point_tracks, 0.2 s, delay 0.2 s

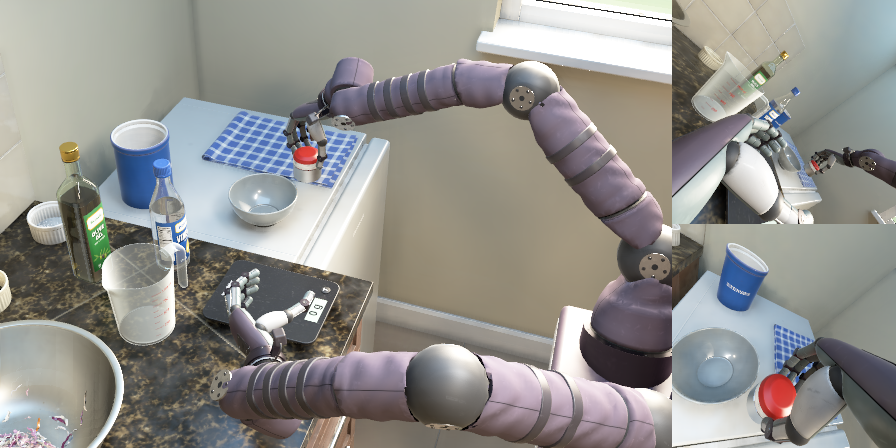R -60 -147 1826, -2 78 63, -70 -46 54, 55, tips 16 7 140, 21 77 141, 4 76 141, -12 69 136, -27 72 121. L -94 107 1428, 43 -55 71, 90 29 -32, 90, tips 15 11 139, 21 -94 140, 3 -95 140, -13 -95 136, -27 -97 120. Camera 2008, 3 -78 -63
0: (307.4, 107.2, 1.751)
1: (319.1, 162.2, 1.806)
2: (295.5, 148.0, 1.846)
3: (0.016, 0.007, 0.140)
4: (0.021, 0.077, 0.141)
5: (0.004, 0.076, 0.141)
6: (-0.012, 0.069, 0.136)
7: (-0.027, 0.072, 0.121)
10: (243.4, 331.7, 1.342)
11: (308.5, 296.5, 1.410)
12: (251.3, 276.1, 1.446)
13: (0.015, 0.011, 0.139)
14: (0.021, -0.094, 0.140)
15: (0.003, -0.095, 0.140)
16: (-0.013, -0.095, 0.136)
17: (-0.027, -0.097, 0.120)

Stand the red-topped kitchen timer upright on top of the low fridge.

0: (311.8, 122.9, 1.801)
1: (320.6, 174.5, 1.860)
2: (302.2, 163.2, 1.892)
3: (0.015, 0.028, 0.137)
4: (0.020, 0.062, 0.138)
5: (0.005, 0.068, 0.139)
10: (243.3, 331.7, 1.343)
11: (308.5, 296.5, 1.410)
12: (251.1, 275.9, 1.446)
14: (0.021, -0.095, 0.140)
15: (0.004, -0.094, 0.141)
